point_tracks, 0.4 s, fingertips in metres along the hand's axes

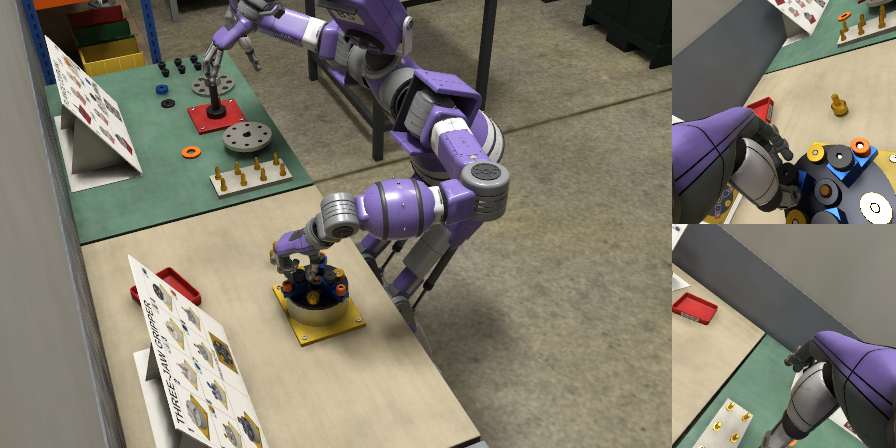R -246 -368 1834, 2 77 64, -90 29 -32, 96, tips 15 -12 123, 21 106 124, 4 106 125, -13 107 122. L -77 101 1589, 3 77 64, 92 23 -32, 31, tips 15 -24 124, 24 -70 125, 6 -70 125, -10 -40 66. Base. Camera 1211, -2 -77 -64
0: (227.9, 25.0, 1.757)
1: (255.9, 66.0, 1.852)
2: (210.7, 76.8, 1.815)
3 thumb: (0.015, -0.012, 0.123)
4 index: (0.021, 0.106, 0.124)
5 middle: (0.004, 0.106, 0.125)
6 ring: (-0.013, 0.107, 0.122)
10: (294.8, 227.5, 1.512)
11: (309.3, 274.4, 1.581)
12: (287.4, 268.2, 1.597)
13 thumb: (0.015, -0.024, 0.124)
14 index: (0.024, -0.070, 0.125)
15 middle: (0.006, -0.070, 0.125)
16 ring: (-0.010, -0.040, 0.066)
base: (0.000, 0.000, 0.000)

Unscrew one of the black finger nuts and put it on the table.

0: (227.7, 25.2, 1.757)
1: (255.8, 66.2, 1.852)
2: (210.6, 77.0, 1.816)
10: (294.4, 227.4, 1.513)
11: (300.3, 279.3, 1.570)
12: (295.5, 263.3, 1.608)
13 thumb: (0.015, -0.023, 0.124)
14 index: (0.025, -0.069, 0.125)
16 ring: (-0.010, -0.040, 0.065)
